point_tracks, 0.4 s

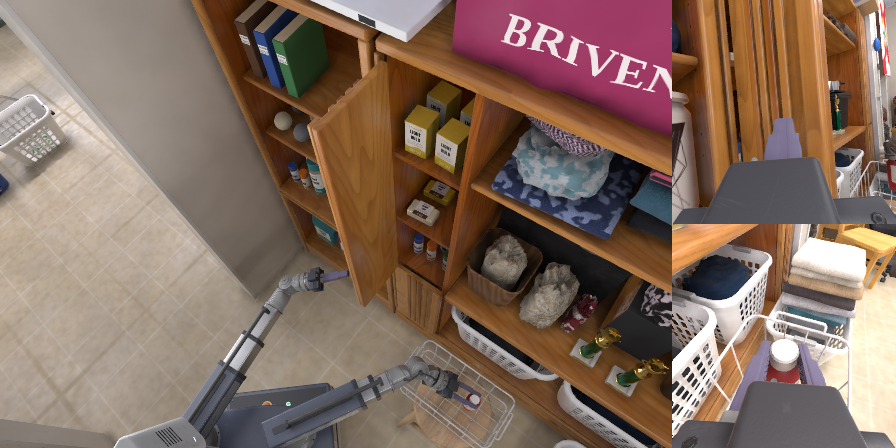R 470 594 1487, 85 51 15, -42 82 -40, 30. L 34 177 1566, 88 -23 -41, -1 87 -50, 0. Camera 2310, -14 -49 -86
0: (445.5, 383.0, 1.469)
1: (476.4, 391.9, 1.497)
2: (472.2, 406.3, 1.477)
10: (315.3, 278.8, 1.615)
11: (344.5, 275.5, 1.561)
12: (344.5, 270.3, 1.571)

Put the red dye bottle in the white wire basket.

0: (444.3, 385.5, 1.510)
1: (473.3, 398.3, 1.531)
2: (471.7, 403.9, 1.523)
10: (317.6, 283.5, 1.657)
11: (346.2, 280.5, 1.602)
12: (346.2, 275.4, 1.612)
